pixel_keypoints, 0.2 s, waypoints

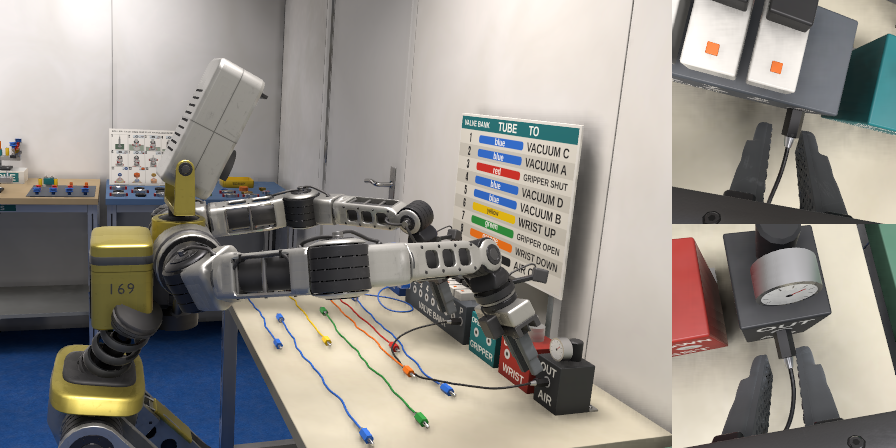R 332 242 1172, 45 89 11, 31 -4 -95, 21. L 239 178 1468, 35 92 17, 33 5 -94, 21. Base. Camera 521, 6 -98 -19

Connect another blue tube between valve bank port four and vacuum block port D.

R652598510674689506685694505 L580531510603607516592603514 B500500500
